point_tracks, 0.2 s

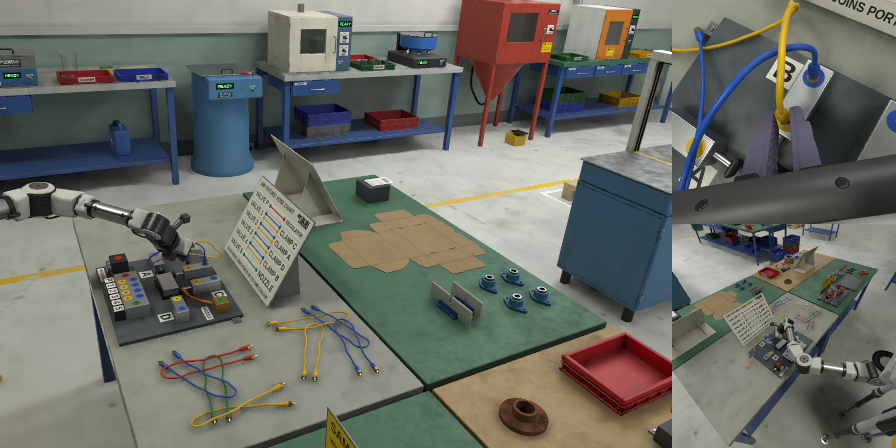R -483 111 1860, 17 47 87, 94 19 -28, 13. Base. Camera 1003, 5 -90 -43
0: (169.5, 240.9, 1.756)
1: (180.5, 256.4, 1.865)
2: (189.3, 258.5, 1.855)
base: (0.000, 0.000, 0.000)

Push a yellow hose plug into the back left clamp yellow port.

0: (169.6, 242.9, 1.759)
1: (182.3, 258.7, 1.866)
2: (187.8, 260.0, 1.860)
